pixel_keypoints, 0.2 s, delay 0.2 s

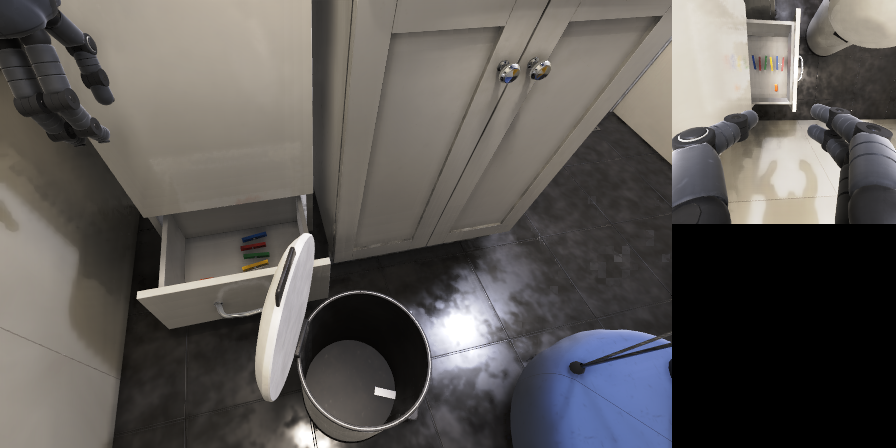R -327 -154 457, 6 61 79, 18 77 -61, 68, tips 0 -46 176, 15 45 178, -15 45 178. Camera 859, 5 -58 -82

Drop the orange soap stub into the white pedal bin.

R191194559254312536240361544t500501500i500501499m500501499
